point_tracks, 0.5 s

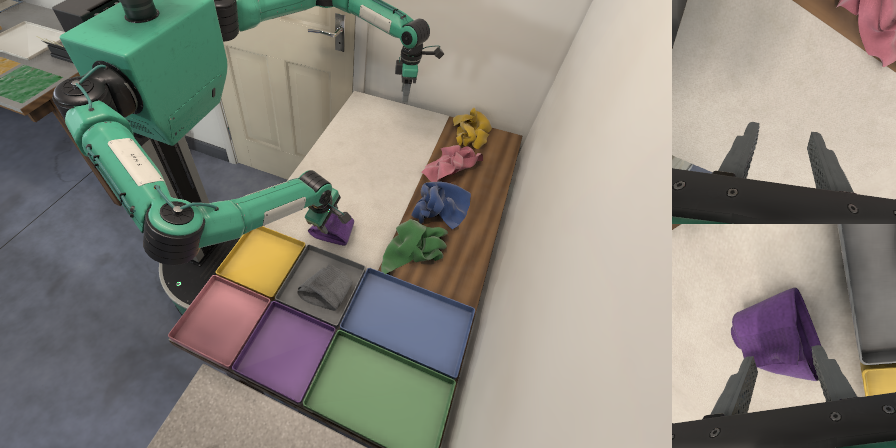R -20 -9 1185, 17 39 91, -49 83 -26, 56. L 241 -457 1383, -1 62 79, -8 78 -62, 50. Base. Camera 1013, 0 -61 -79
0: (320.1, 202.5, 1.076)
1: (334.7, 209.4, 1.195)
2: (322.0, 230.6, 1.175)
10: (409.4, 59.7, 1.289)
11: (404.3, 98.0, 1.362)
12: (403.8, 86.4, 1.405)
base: (0.000, 0.000, 0.000)

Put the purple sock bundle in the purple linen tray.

0: (324.5, 205.3, 1.075)
1: (334.5, 210.9, 1.198)
2: (324.5, 234.3, 1.172)
